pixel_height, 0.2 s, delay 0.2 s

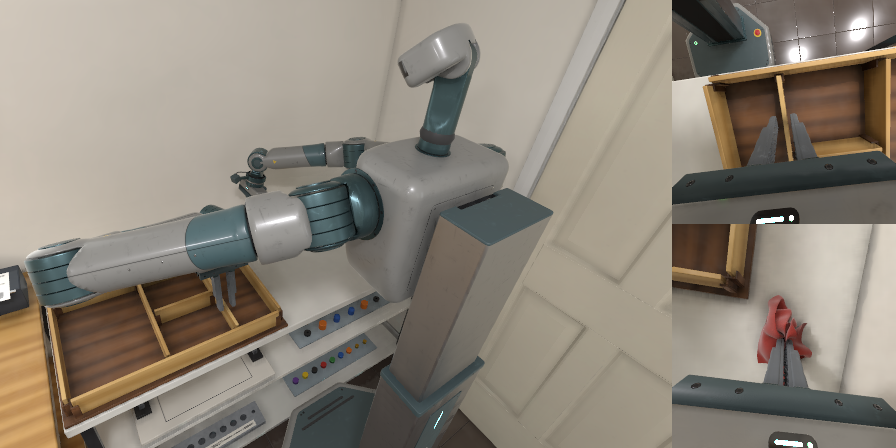R -238 806 1129, -16 98 -13, -60 1 80, 3. L -212 792 725, 7 99 -11, -80 0 -60, 23. Base. Camera 855, 7 56 83, 99 -12 0

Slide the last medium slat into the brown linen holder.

R243229024500500500519 L225277137507500504513 B500500500
